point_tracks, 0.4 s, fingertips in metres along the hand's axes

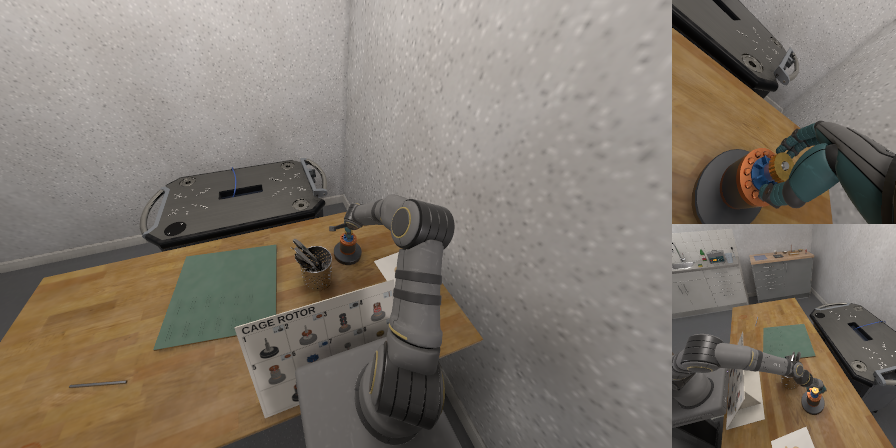R 50 37 914, 1 72 69, -3 -69 72, 40, tips 13 13 105, 20 65 106, 5 65 105. Base. Camera 816, 0 -71 -71
0: (348.3, 209.6, 0.831)
1: (347.9, 237.7, 0.892)
2: (346.9, 227.1, 0.936)
3 thumb: (0.013, 0.013, 0.105)
4 index: (0.020, 0.065, 0.106)
5 middle: (0.005, 0.065, 0.105)
base: (0.000, 0.000, 0.000)

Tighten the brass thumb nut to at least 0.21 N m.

0: (349.0, 208.7, 0.829)
1: (353.8, 234.5, 0.901)
2: (341.7, 227.9, 0.927)
